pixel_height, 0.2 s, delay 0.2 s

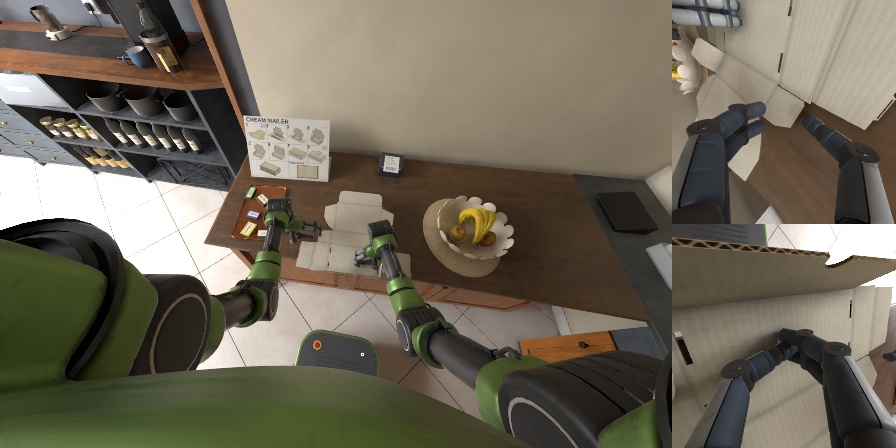R 102 923 355, -51 86 -9, -86 -49 15, 0, tips 0 5 140, 12 3 144, -12 6 144. L -94 884 473, 71 70 2, -70 71 -3, 40, tips 0 29 145, 12 -28 146, -12 -28 146. Base. Camera 939, 0 86 51, 100 0 0

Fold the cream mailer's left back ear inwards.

R359264009498500499500t500518487i500480489m500477488 L322229036500500501501t500500499i500500500m500500500 B500500500
